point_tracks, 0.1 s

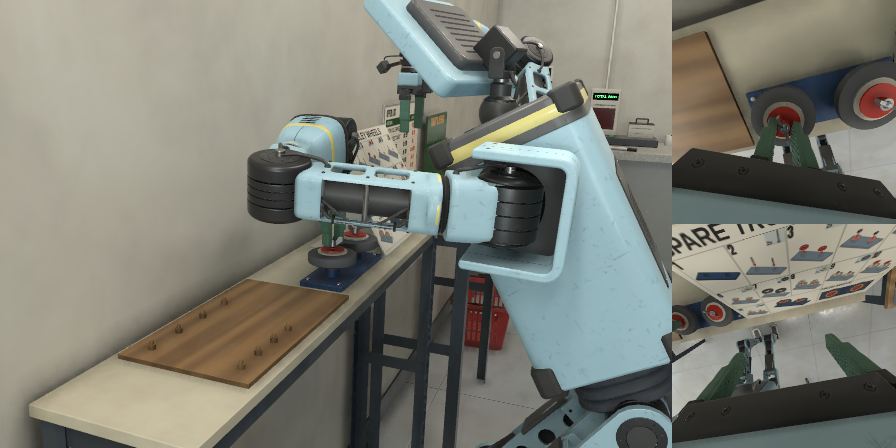R 179 -234 1522, -2 97 24, 38 -21 90, 110. L -6 30 1292, -2 97 24, 76 -14 64, 20. Base. Camera 421, 2 -97 -24
0: (413.2, 72.3, 1.493)
1: (402.8, 126.5, 1.464)
2: (417.6, 122.3, 1.581)
10: (333.2, 178.8, 1.263)
11: (339.5, 236.2, 1.304)
12: (324.2, 239.3, 1.279)
base: (0.000, 0.000, 0.000)

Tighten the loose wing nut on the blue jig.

0: (413.3, 72.3, 1.493)
1: (402.9, 126.4, 1.464)
2: (417.7, 122.2, 1.581)
10: (333.2, 178.8, 1.263)
11: (342.9, 235.0, 1.314)
12: (320.6, 240.6, 1.269)
